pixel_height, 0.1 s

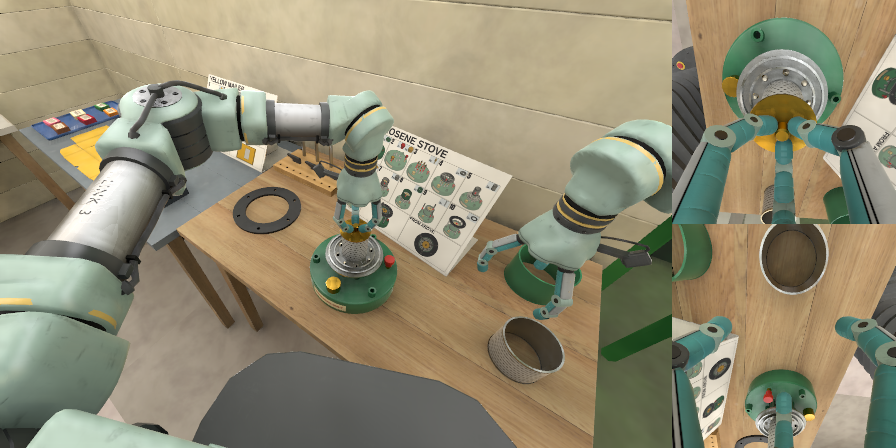R 326 409 259, 0 100 0, -84 0 -54, 106, tips 0 -62 147, 53 30 147, -53 30 147. L 44 436 419, 0 100 0, -2 0 100, 14, tips 0 13 146, 13 -8 147, -14 -8 146. Base. Camera 638, 0 72 69, 100 0 0

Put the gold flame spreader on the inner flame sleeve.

R538307182500500500520t500490500i509505500m491505500 L355222208500500500513t500508500i506497500m494497500 B500500500
